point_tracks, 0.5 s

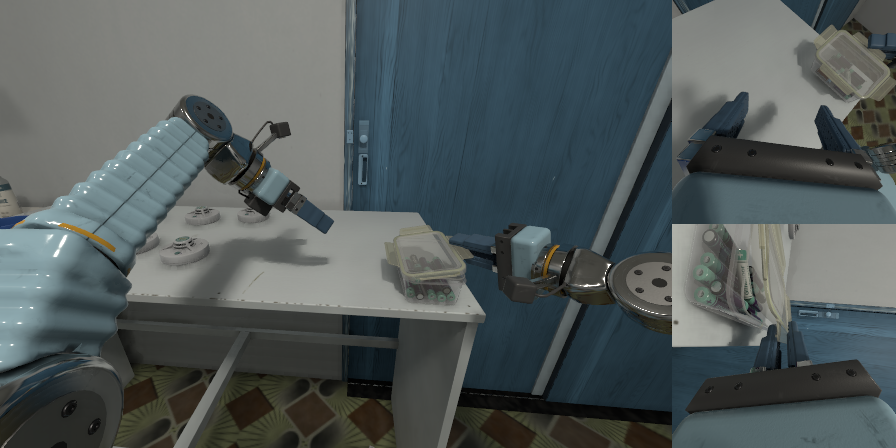R 222 39 449, -52 -15 84, -27 -91 -32, 15. L -48 -16 476, 63 47 62, 54 31 -78, 94. Camera 1197, 0 -93 -37
0: (540.6, 264.3, 0.348)
1: (460.5, 253.6, 0.454)
2: (458.4, 236.5, 0.443)
10: (257.7, 177.2, 0.402)
11: (324.9, 223.7, 0.432)
12: (297.0, 206.6, 0.521)

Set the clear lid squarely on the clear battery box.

0: (551.0, 264.1, 0.346)
1: (468.1, 253.6, 0.453)
2: (466.2, 236.4, 0.442)
10: (257.6, 177.1, 0.402)
11: (324.8, 223.7, 0.432)
12: (296.9, 206.5, 0.521)
